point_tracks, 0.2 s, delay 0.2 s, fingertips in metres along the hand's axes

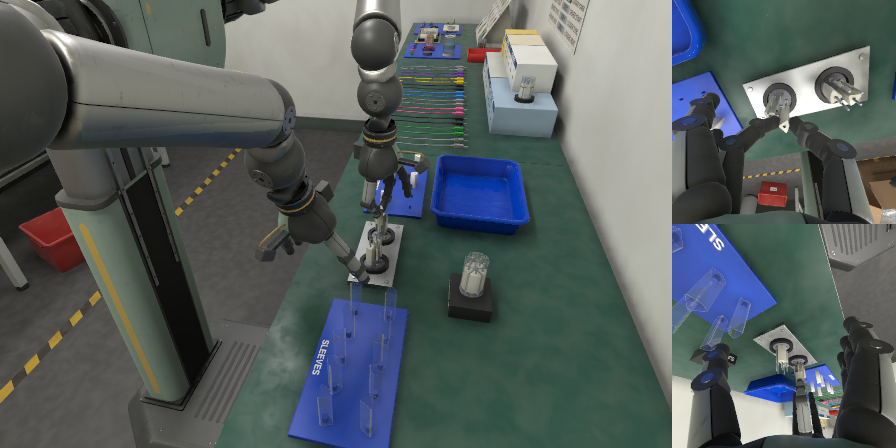R -15 54 726, 27 59 76, -75 -37 55, 126, tips 0 -75 145, 23 74 147, 0 74 147, -23 74 147. L 88 -33 859, 6 79 61, -56 53 -63, 7, tips 0 14 144, 23 -78 145, 0 -11 146, -23 -82 144. Base. Camera 568, -3 -81 -58
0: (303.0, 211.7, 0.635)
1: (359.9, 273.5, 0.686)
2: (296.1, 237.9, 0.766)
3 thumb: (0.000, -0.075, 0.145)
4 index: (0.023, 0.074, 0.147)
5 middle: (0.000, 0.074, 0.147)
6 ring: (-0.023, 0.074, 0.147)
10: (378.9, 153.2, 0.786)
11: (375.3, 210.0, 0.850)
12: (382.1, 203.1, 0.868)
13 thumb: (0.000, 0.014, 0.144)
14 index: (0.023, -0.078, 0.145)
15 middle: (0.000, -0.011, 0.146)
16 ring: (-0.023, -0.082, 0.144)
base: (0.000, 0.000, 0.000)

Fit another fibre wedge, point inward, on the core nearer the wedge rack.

0: (303.0, 211.6, 0.635)
1: (359.9, 273.4, 0.686)
2: (296.1, 237.9, 0.767)
10: (378.8, 153.4, 0.786)
11: (375.4, 209.9, 0.851)
12: (381.8, 203.4, 0.867)
16 ring: (-0.023, -0.082, 0.143)
base: (0.000, 0.000, -0.001)
